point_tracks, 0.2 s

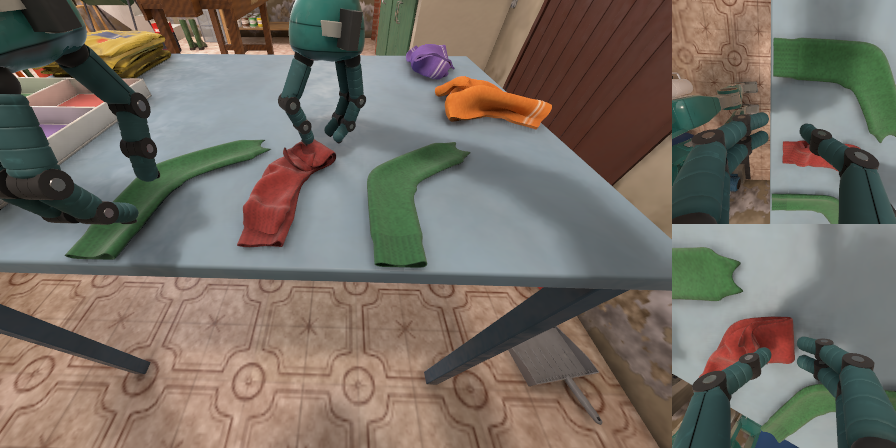R -20 -132 341, -11 71 69, 81 -34 48, 28, tips 0 -23 145, 12 22 146, -12 22 147. L -175 -33 199, -1 66 75, 4 -75 66, 34, tips 0 26 146, 12 -25 147, -12 -25 147. Base. Head 0 49. Camera 215, 0 -66 -75
0: (328.2, 19.8, 0.258)
1: (306.0, 132.4, 0.329)
2: (334.3, 127.1, 0.352)
3: (0.000, -0.023, 0.145)
4: (0.012, 0.022, 0.146)
5: (-0.012, 0.022, 0.147)
10: (-50.6, -24.9, 0.108)
11: (142.1, 164.3, 0.216)
12: (101.3, 206.5, 0.181)
13: (0.000, 0.026, 0.146)
14: (0.012, -0.025, 0.147)
15: (-0.012, -0.025, 0.147)
base: (0.000, 0.000, 0.000)
head: (-0.002, 0.852)

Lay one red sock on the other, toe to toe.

0: (329.0, 27.0, 0.262)
1: (306.5, 136.4, 0.334)
2: (334.1, 131.0, 0.357)
4: (0.012, 0.022, 0.147)
5: (-0.012, 0.023, 0.147)
10: (-50.3, -24.8, 0.109)
11: (142.1, 164.3, 0.216)
12: (101.4, 206.6, 0.181)
